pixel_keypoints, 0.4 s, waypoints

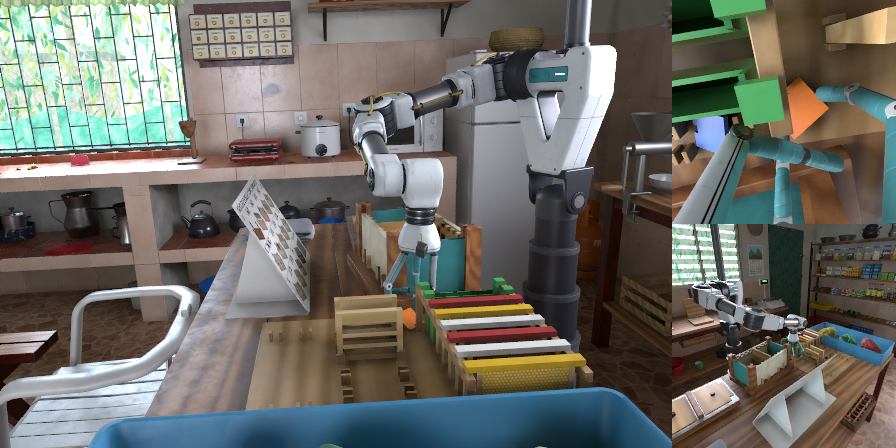R 168 192 1051, 0 97 26, -81 -15 57, 64, tips 0 53 154, 38 21 199, -17 8 199. Base. Camera 496, -4 -96 -26

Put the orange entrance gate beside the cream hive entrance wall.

R581536493594624497564612489t500500500i487495498m513499497 B500500500
